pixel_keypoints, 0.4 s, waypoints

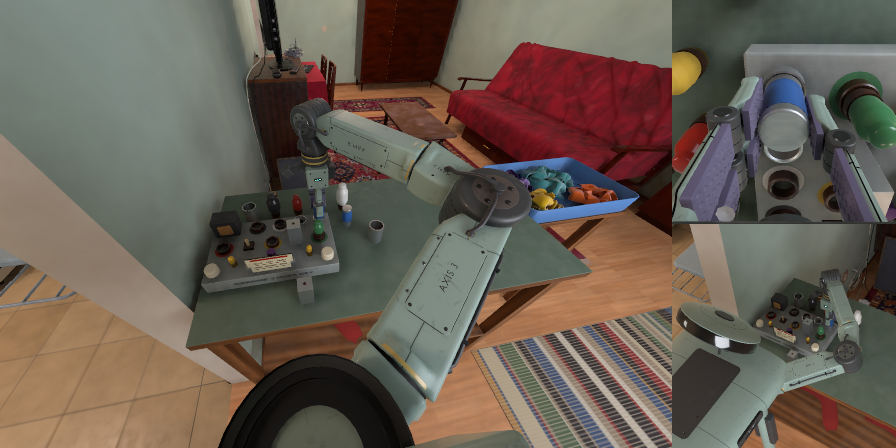R -50 -50 650, 0 70 71, 18 70 -69, 29. Base. Camera 529, 0 -70 -71

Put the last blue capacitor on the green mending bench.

R478400454480452457482465464 B500500500
